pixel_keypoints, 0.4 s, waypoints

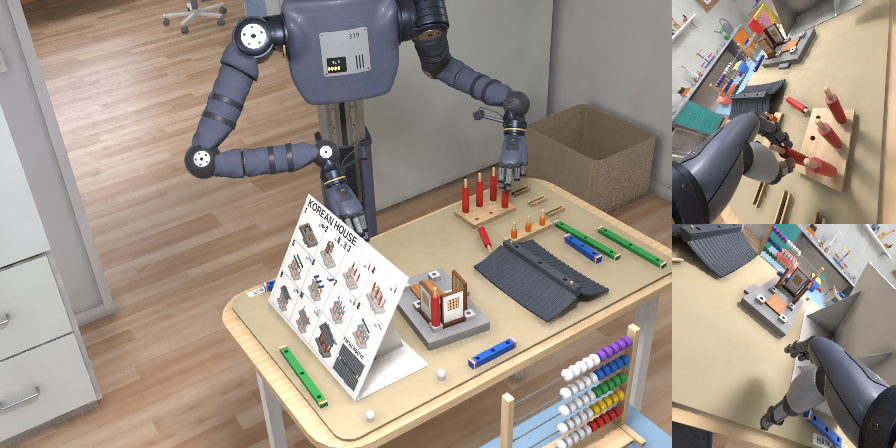R 48 26 2080, 9 83 55, 43 46 -77, 96, tips 15 -12 123, 21 106 124, 4 106 125, -13 107 122, -28 104 102. L 474 -110 2226, 9 83 54, 25 -55 80, 13, tips 15 -33 124, 24 -62 125, 6 -61 125, -10 -41 60, -21 -40 54. Base. Camera 1263, -9 -83 -55

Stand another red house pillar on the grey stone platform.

R514455500t500500500r500500500 L668374496667429493667434498t500496499i500503499m500501500r500500500l500500500 B500500500
